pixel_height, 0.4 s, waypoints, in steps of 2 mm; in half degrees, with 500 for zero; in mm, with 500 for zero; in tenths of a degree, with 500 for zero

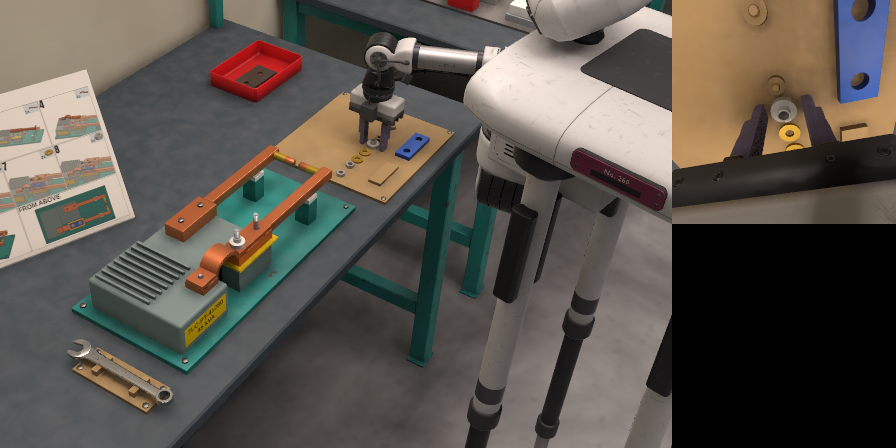R 137 1174 1729, 0 100 0, 84 0 -54, 40. Base. Camera 2044, 3 63 77, 100 -5 0

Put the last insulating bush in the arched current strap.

R373141435499499501460 B500500500
